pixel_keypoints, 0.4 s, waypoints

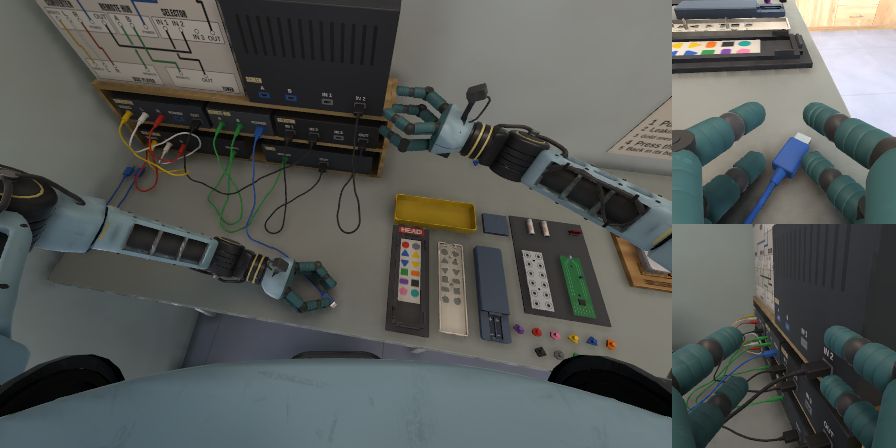R 106 -204 499, -90 -41 17, 44 -78 44, 49, tips 19 -33 131, 19 33 131, -19 33 131, -19 -33 131. L -24 148 590, 91 37 16, -26 84 -48, 22, tips 19 19 131, 19 -19 131, -19 -20 131, -19 20 132. Base. Head 0 60. Camera 1415, 0 -49 -87

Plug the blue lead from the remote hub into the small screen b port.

R621366500550350497565314502t500500500i500499500m500500500r500500500 L452530554503555574504534568t500500500i500500500m500500500r500500500 B500500500
